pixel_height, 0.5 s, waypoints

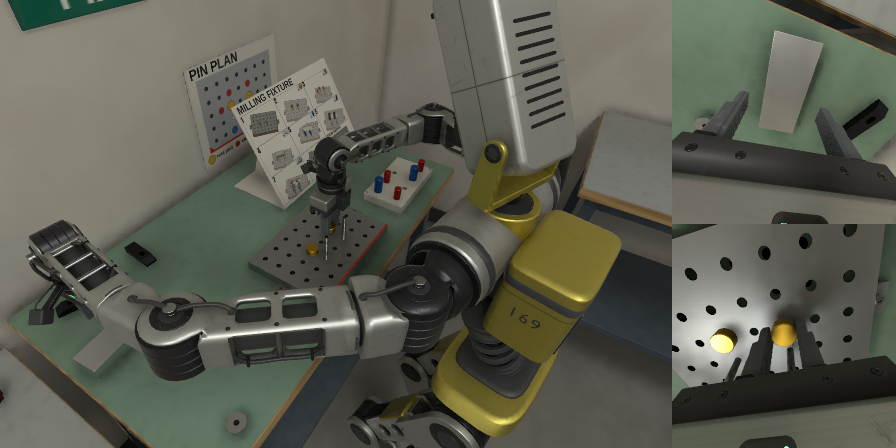R 2 689 747, 0 100 0, 54 0 84, 29. L -419 664 441, 0 100 0, -90 0 44, 83. Base. Camera 740, 2 67 74, 100 -2 0

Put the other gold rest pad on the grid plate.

R329228039500500500490 B500500500
